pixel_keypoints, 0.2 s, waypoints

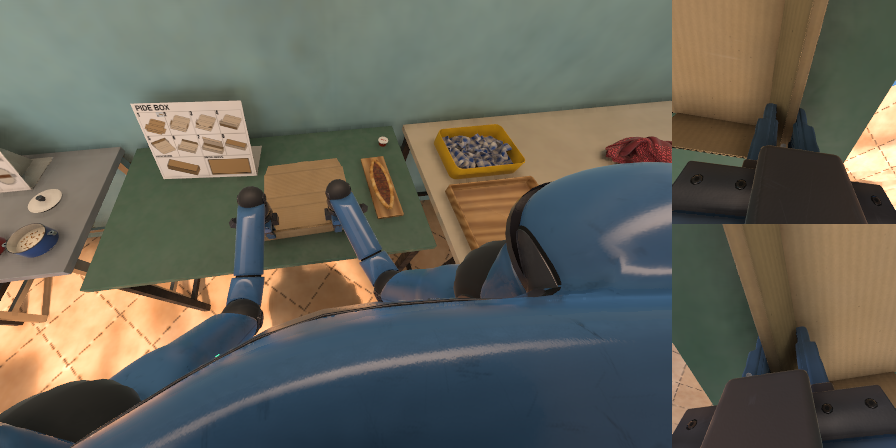R 6 6 880, 0 47 88, -16 -87 46, 27. L -242 33 841, 0 47 88, 16 87 -46, 17. Base. Camera 799, 0 -48 -88

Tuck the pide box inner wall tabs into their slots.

R501478498501507501500496495 L426487501435521495435502505 B500500500
